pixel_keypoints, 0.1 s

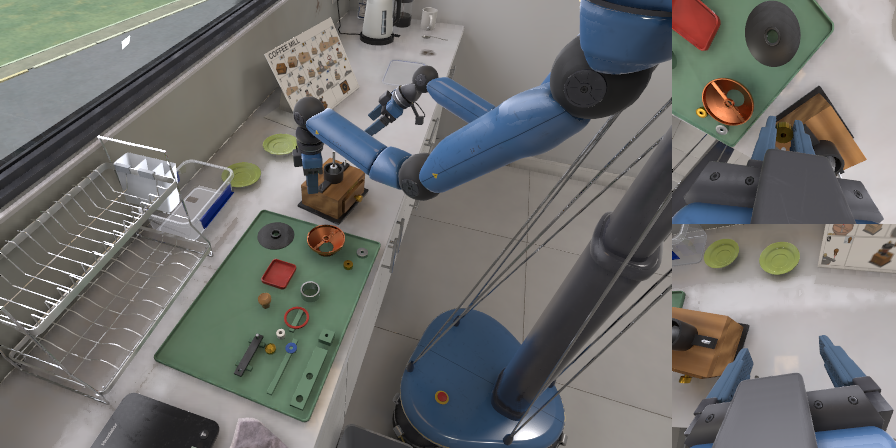R 114 -323 1345, -65 43 63, 20 -70 69, 94. L -65 -106 1144, -1 70 71, -15 -70 69, 23. Base. Camera 1737, 1 -70 -71

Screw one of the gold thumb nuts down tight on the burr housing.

R561316500 L479378517480429508481436523 B500500500
